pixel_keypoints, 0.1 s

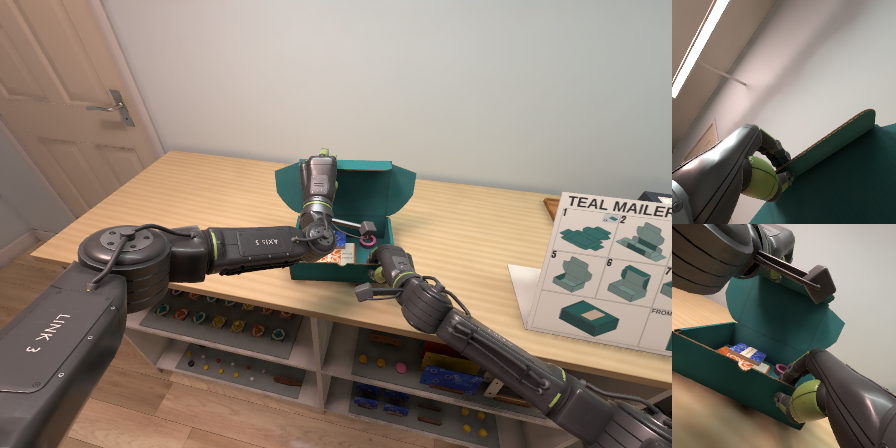R 85 108 696, -29 35 89, 5 -92 38, 0, tips 16 42 123, 22 54 125, 8 53 124, -10 43 56, -22 41 51. L -16 -139 698, 4 -41 91, -1 91 41, 0, tips 14 -39 123, 22 -51 124, 6 -51 124, -10 -43 56, -22 -42 51. Base. Head 0 41. Camera 1452, 0 -75 -66

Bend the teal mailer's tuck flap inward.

R558547500535575498535558502t500525488i498484492m497487492r500499500l500500500 L489438513492421509492409508t501478490i498512495m499517489r500501500l501500500 B500500500 E501500
